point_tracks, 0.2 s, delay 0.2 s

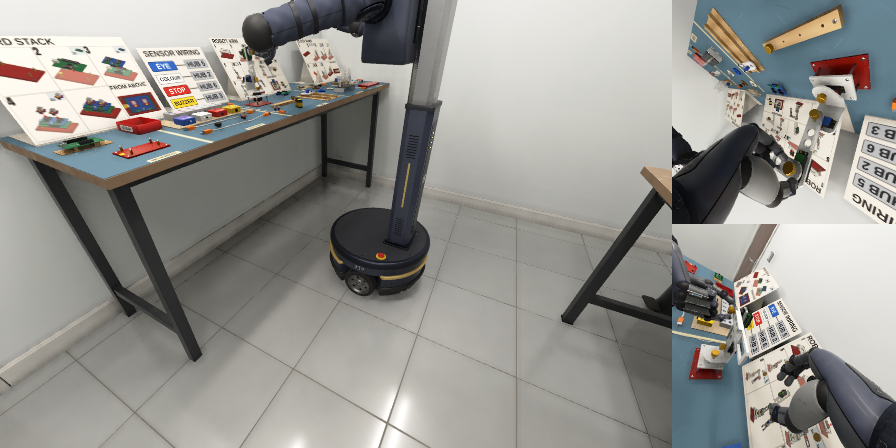R -319 -895 1395, -24 87 44, -86 2 -51, 33, tips 15 23 124, 24 71 125, 6 71 125, -10 40 66, -22 39 59. L -357 -754 1222, -88 -26 39, -40 -2 -92, 15, tips 15 -26 124, 15 -67 125, 6 -43 70, -10 -40 63, -21 -39 57. Base. Camera 1127, 2 -83 -55
0: (274.4, 14.7, 1.343)
1: (276.0, 45.0, 1.409)
2: (265.7, 41.7, 1.381)
3: (0.015, 0.023, 0.124)
4: (0.024, 0.071, 0.125)
5: (0.006, 0.071, 0.125)
6: (-0.010, 0.040, 0.066)
7: (-0.022, 0.039, 0.059)
10: (275.2, 50.7, 1.175)
11: (250.5, 47.8, 1.206)
12: (255.8, 52.5, 1.238)
13: (0.015, -0.026, 0.124)
14: (0.015, -0.067, 0.125)
15: (0.006, -0.043, 0.070)
16: (-0.010, -0.040, 0.063)
17: (-0.021, -0.039, 0.057)
base: (0.000, 0.000, 0.000)

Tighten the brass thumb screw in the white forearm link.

0: (274.4, 14.7, 1.343)
1: (276.0, 45.0, 1.409)
2: (265.7, 41.7, 1.382)
5: (0.006, 0.071, 0.126)
6: (-0.010, 0.041, 0.066)
7: (-0.021, 0.040, 0.059)
10: (275.5, 50.7, 1.177)
11: (251.1, 50.9, 1.213)
12: (256.3, 49.0, 1.235)
15: (0.006, -0.043, 0.074)
16: (-0.010, -0.040, 0.065)
17: (-0.021, -0.040, 0.059)
